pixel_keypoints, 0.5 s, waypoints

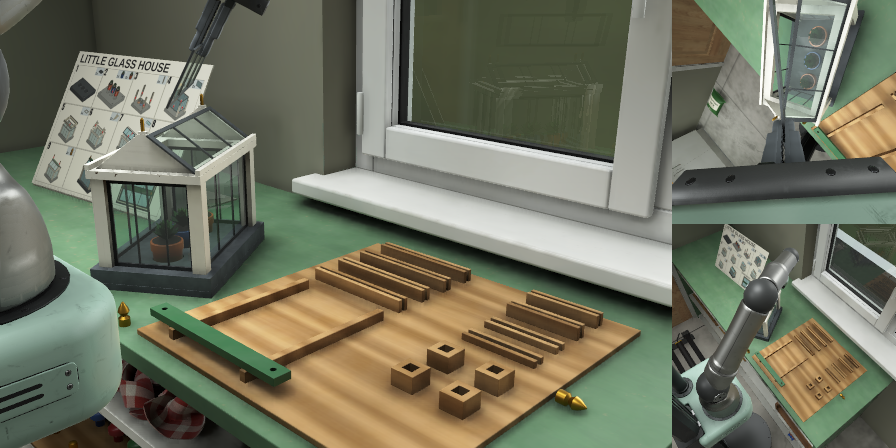R -180 -239 1008, -47 84 26, 88 43 18, 2. Camera 1209, 0 -95 -32

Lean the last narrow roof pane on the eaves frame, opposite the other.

R353156522304256536314267533
